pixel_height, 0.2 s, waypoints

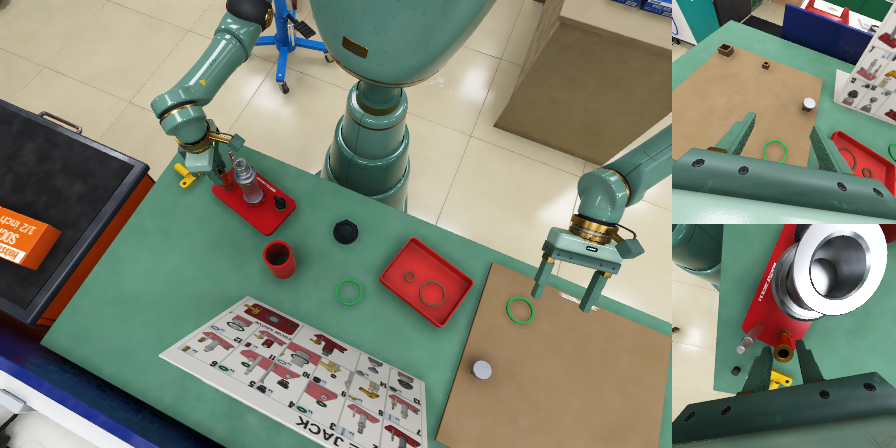R -261 764 430, 7 100 -3, 3 -3 -100, 33. L 417 689 129, -21 62 -76, -96 0 27, 76. Base. Camera 853, 1 93 37, 100 -1 0

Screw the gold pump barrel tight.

R218171089500500500467 L560297164
